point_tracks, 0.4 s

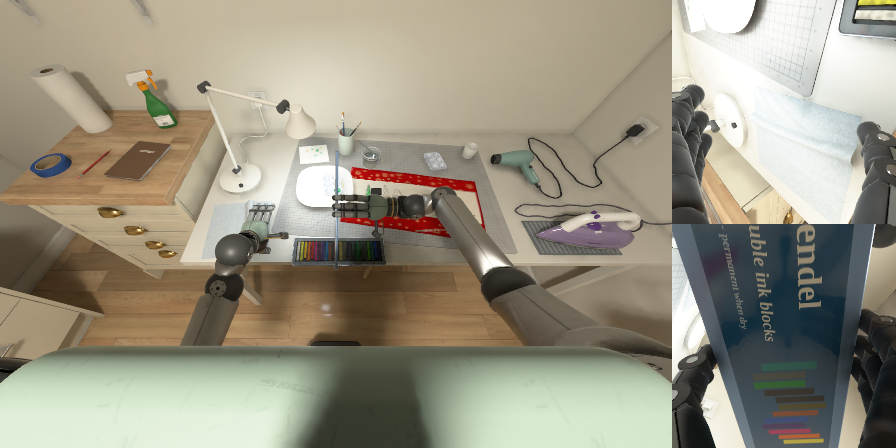R 6 -50 680, -100 0 0, 0 2 -100, 112, tips 0 -66 146, 23 65 147, 0 64 148, -23 64 147. L -225 15 725, -1 -19 98, 0 98 19, 126, tips 0 74 145, 23 -72 147, 0 -72 147, -23 -72 146. Base. Head 0 56. Camera 1483, 0 -56 -83
0: (376.6, 206.2, 0.680)
1: (336.9, 207.4, 0.746)
2: (337.1, 205.2, 0.614)
3: (0.000, -0.066, 0.146)
4: (0.023, 0.065, 0.147)
5: (0.000, 0.064, 0.148)
6: (-0.023, 0.064, 0.147)
10: (252.0, 237.1, 0.607)
11: (266.5, 249.3, 0.739)
12: (264.0, 205.2, 0.711)
13: (0.000, 0.074, 0.145)
14: (0.023, -0.072, 0.147)
15: (0.000, -0.072, 0.147)
16: (-0.023, -0.072, 0.146)
base: (0.000, 0.000, 0.000)
head: (0.002, 0.976)

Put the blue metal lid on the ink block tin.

0: (376.6, 206.2, 0.680)
1: (337.0, 207.3, 0.739)
2: (337.2, 205.2, 0.621)
3: (0.000, -0.053, 0.148)
4: (0.023, 0.058, 0.148)
5: (0.000, 0.058, 0.148)
6: (-0.023, 0.058, 0.149)
10: (252.1, 237.0, 0.607)
11: (266.6, 249.3, 0.739)
12: (264.1, 205.1, 0.711)
base: (-0.055, 0.028, 0.004)
